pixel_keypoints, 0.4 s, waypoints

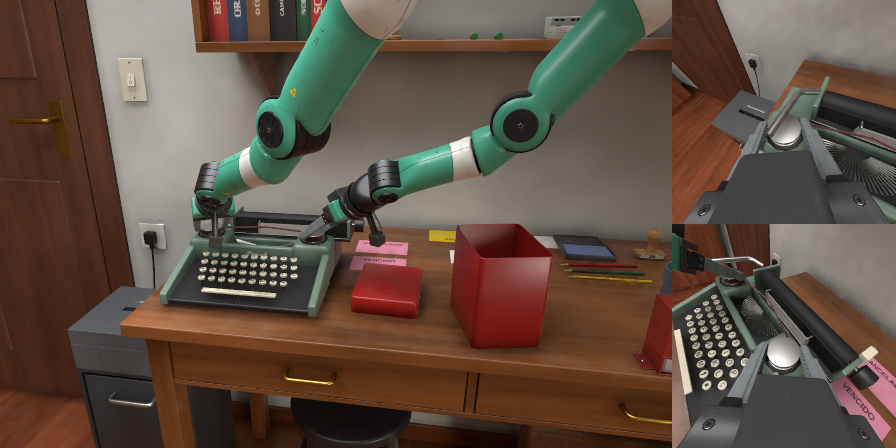R -44 14 1048, -55 37 75, 72 -25 65, 46. L -276 2 1086, -26 30 92, 94 -12 31, 47. Base. Camera 497, -1 -93 -36

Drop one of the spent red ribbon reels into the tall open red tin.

R537461448490501452509490449 L380467423389493430362499430 B500500500
